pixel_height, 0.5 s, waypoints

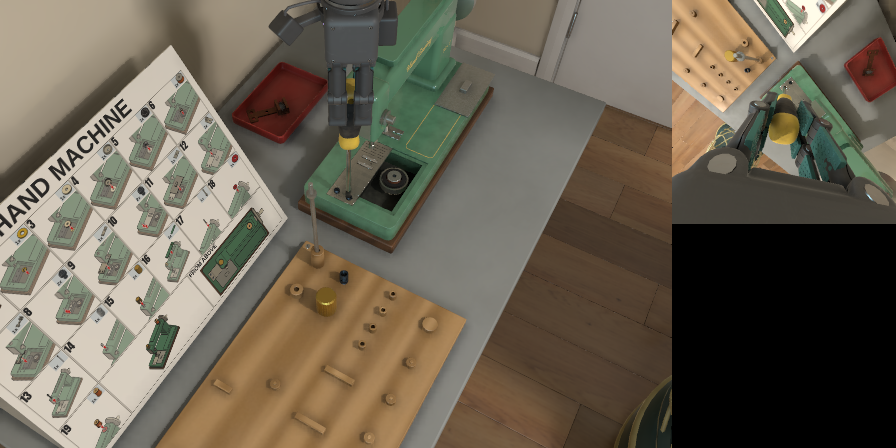R 12 599 596, 0 100 -2, -2 2 100, 27. Base. Camera 840, -1 82 57, 100 1 0

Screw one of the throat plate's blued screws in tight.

R350100236501605499473 B500500500
